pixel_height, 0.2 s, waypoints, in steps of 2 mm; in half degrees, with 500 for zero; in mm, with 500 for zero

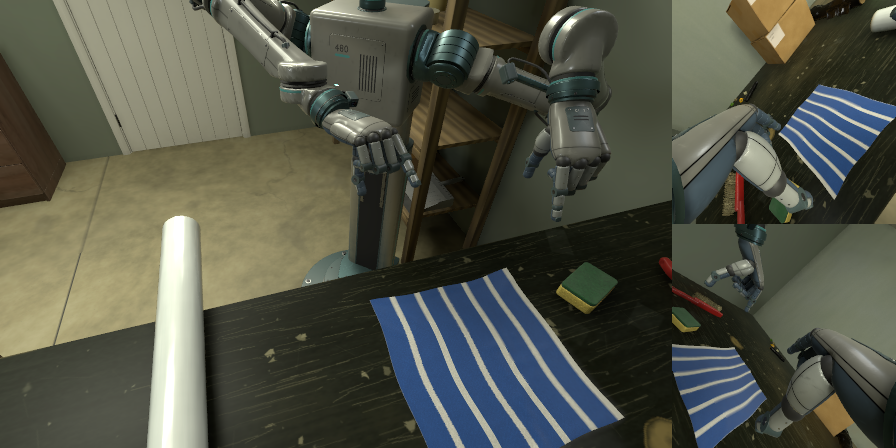R 79 344 460, 29 84 -47, 63 -53 -57, 65, tips 15 -10 122, 16 103 119, 6 37 87, -9 31 79, -18 32 71. L 325 354 456, 0 100 0, 3 0 100, 65, tips 15 10 122, 16 -103 119, 6 -37 87, -9 -31 79, -18 -32 71. Camera 1410, 0 68 73, 100 0 0

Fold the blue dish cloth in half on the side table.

R405188521501479504501t500500500i500500500m501500500r500500499l500500500 L542191528500500500501t500500500i500500500m500500500r500500499l500500501
